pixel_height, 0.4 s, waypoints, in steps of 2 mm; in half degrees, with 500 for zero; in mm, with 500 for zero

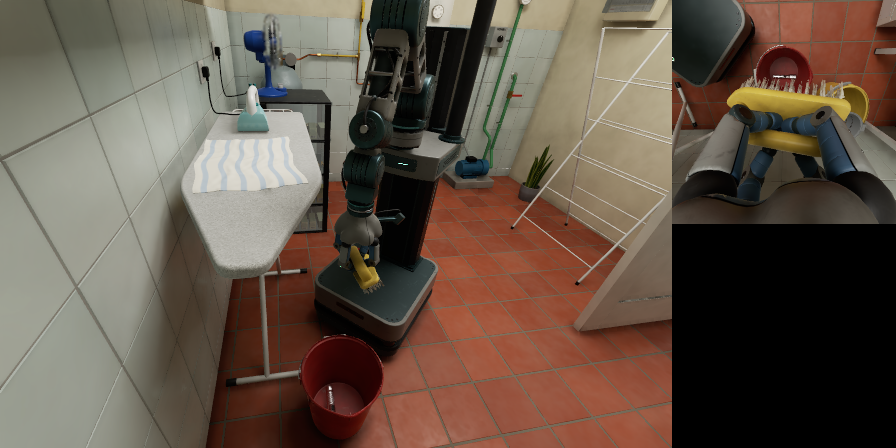R 69 502 584, 0 100 0, -59 0 -81, 8, tips 0 -16 155, 8 0 150, 0 11 153, -9 0 152. Camera 1229, 2 55 84, 100 -4 0

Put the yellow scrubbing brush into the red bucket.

R351291316500500500492t499506497i487497491m500487492r520498486
